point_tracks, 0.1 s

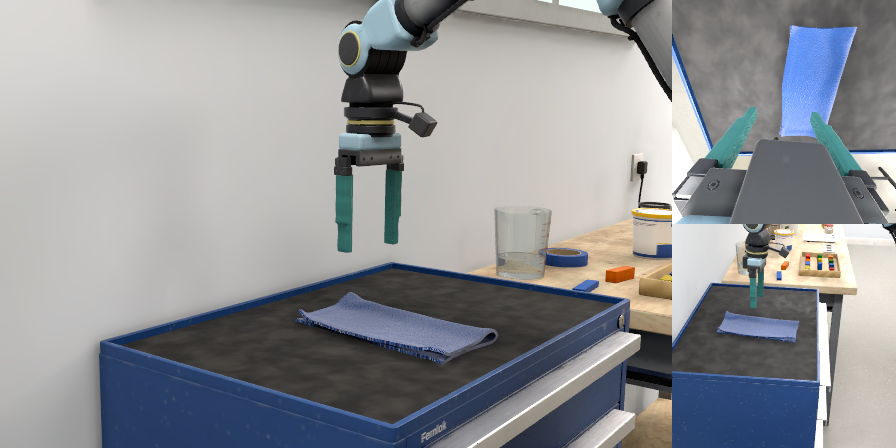R 43 19 1133, -1 99 15, 70 -10 71, 80. Camera 1297, 1 -99 -16
0: (369.4, 146.1, 1.115)
1: (341.5, 242.1, 1.098)
2: (392.4, 233.5, 1.169)

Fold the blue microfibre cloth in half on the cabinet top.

done
